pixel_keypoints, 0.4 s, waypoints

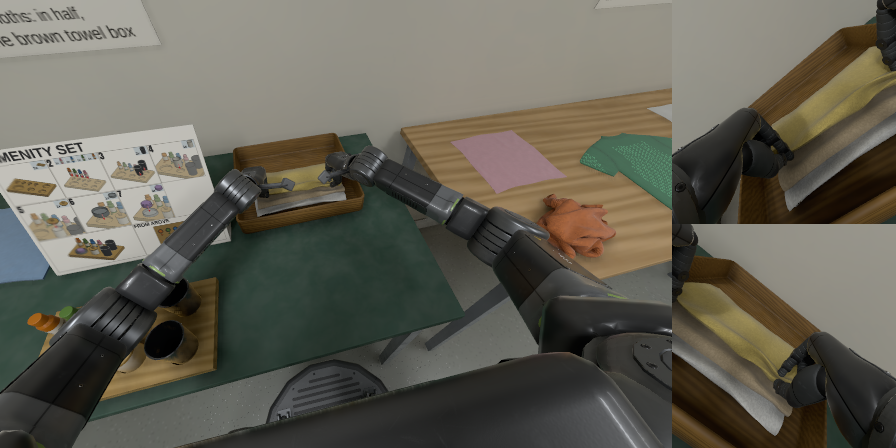R -15 -131 782, -18 43 88, -40 -85 33, 0, tips 15 37 123, 16 55 125, 7 45 62, -10 43 56, -22 42 51. L -207 -88 749, -1 39 92, 16 91 -38, 0, tips 8 -46 122, 18 -43 123, 7 -45 62, -10 -43 56, -22 -42 51. Base. Head -12 52. Camera 594, 0 -60 -80

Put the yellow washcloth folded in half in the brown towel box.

R502395501496441497493429502t501489501i500512501m500498507r500499504l501499505 L418416502429458500429449500t507518503i498480503m500501506r500502505l501501505 B500500500
